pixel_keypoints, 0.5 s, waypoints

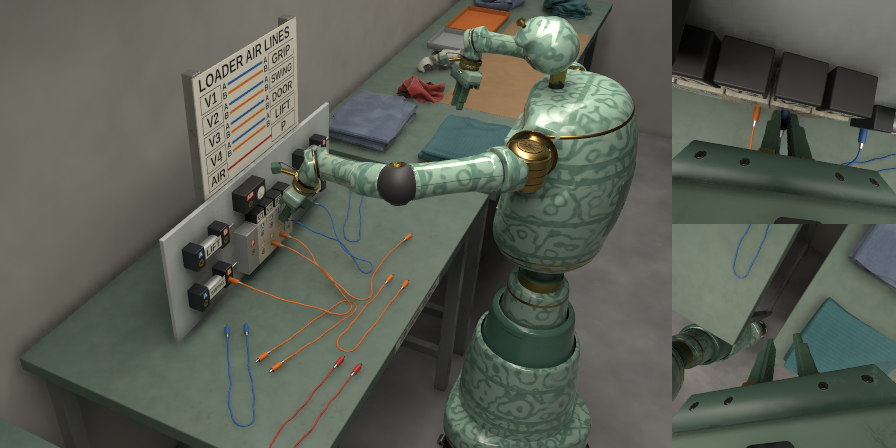R 385 -381 2333, -21 84 50, -32 -54 78, 26. L -135 -23 1961, -43 60 68, 45 -51 74, 11. Base. Camera 1234, 1 -82 -57

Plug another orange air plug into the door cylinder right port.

R631267500 L467443499453480501446491497 B500500500
